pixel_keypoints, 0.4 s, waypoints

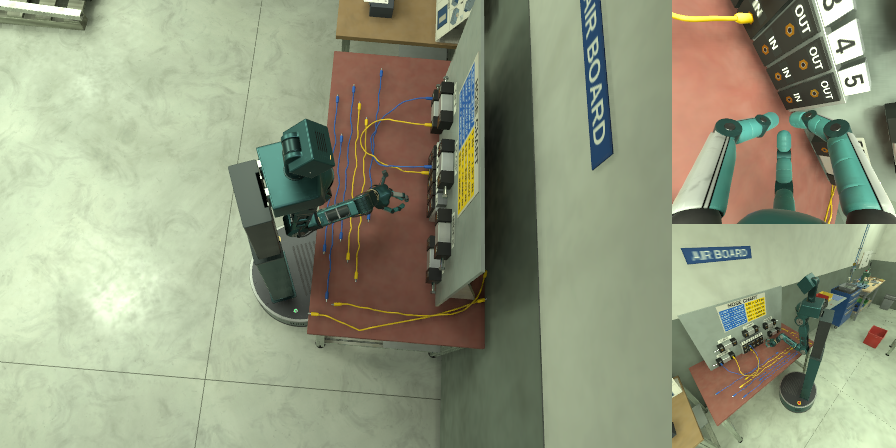R 267 -92 2146, 82 14 55, 32 69 -65, 16, tips 0 -16 152, 14 8 153, -14 8 153. Base. Camera 2122, 3 -30 -95

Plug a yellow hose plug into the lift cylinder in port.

R535414502552405508560414506t500499500i500500500m500500500
